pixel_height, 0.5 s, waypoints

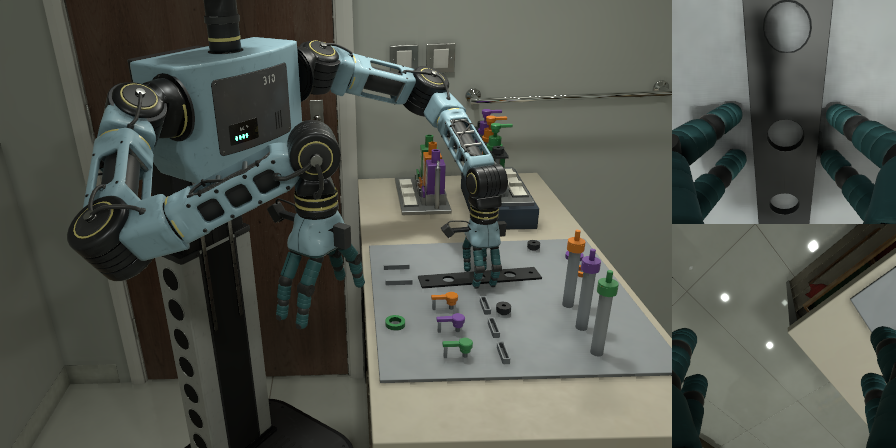R -41 473 766, 0 100 0, 63 0 78, 112, tips 19 -66 131, 19 66 131, -19 66 131, -19 -66 131. L 292 697 1195, -1 100 0, -8 0 100, 55, tips 18 36 131, 19 -36 131, -19 -36 131, -19 35 131. Base. Camera 720, -2 43 90, 100 4 0

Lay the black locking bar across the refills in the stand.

R322293247499500500500 L479272022500498500473t500488499i500514499m500513499r500487499 B500500500
